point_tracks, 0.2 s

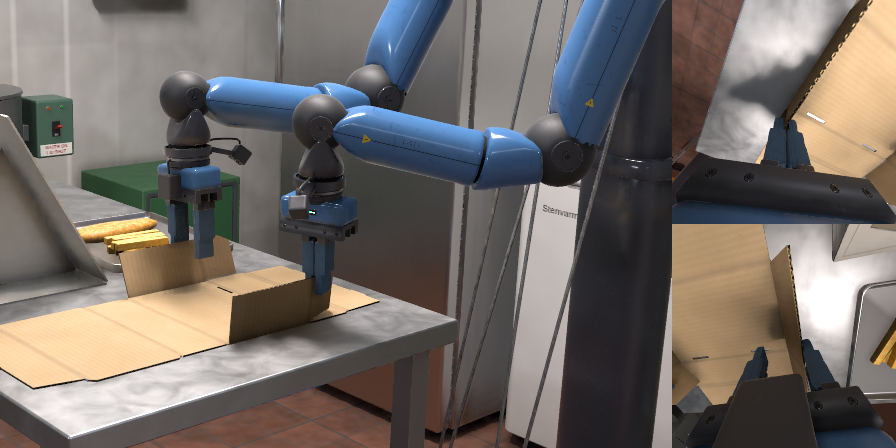R -215 34 1671, 2 98 20, -69 -13 72, 50. L -25 81 1536, -2 96 29, -89 -15 43, 5. Base. Camera 512, 4 -97 -25
0: (187.6, 166.1, 1.648)
1: (205.2, 249.2, 1.646)
2: (177.2, 242.4, 1.696)
10: (318.3, 197.6, 1.501)
11: (309.0, 280.3, 1.541)
12: (325.3, 283.5, 1.530)
base: (0.000, 0.000, 0.000)

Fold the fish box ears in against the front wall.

0: (195.7, 166.8, 1.634)
1: (215.6, 250.1, 1.628)
2: (187.2, 245.1, 1.679)
10: (318.1, 198.1, 1.501)
11: (308.2, 280.7, 1.542)
12: (325.8, 284.1, 1.530)
